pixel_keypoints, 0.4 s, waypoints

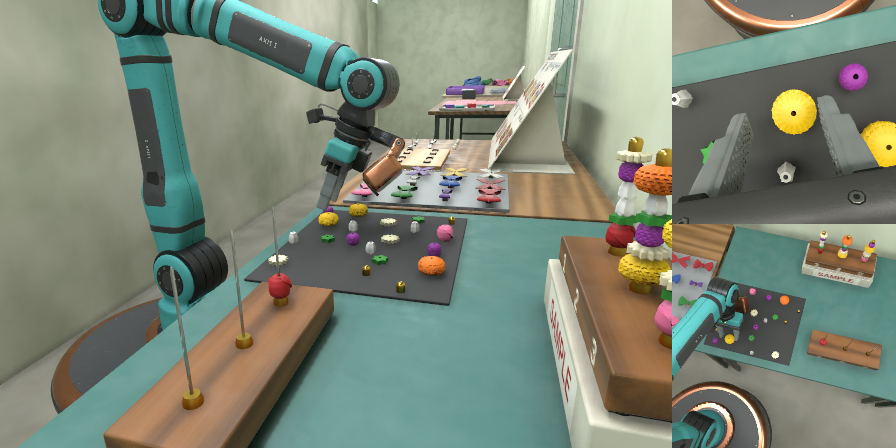R -15 -48 890, -33 85 40, 30 -31 90, 50. Camera 301, -4 -95 -32

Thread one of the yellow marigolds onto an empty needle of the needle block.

R514398517487490517498474516
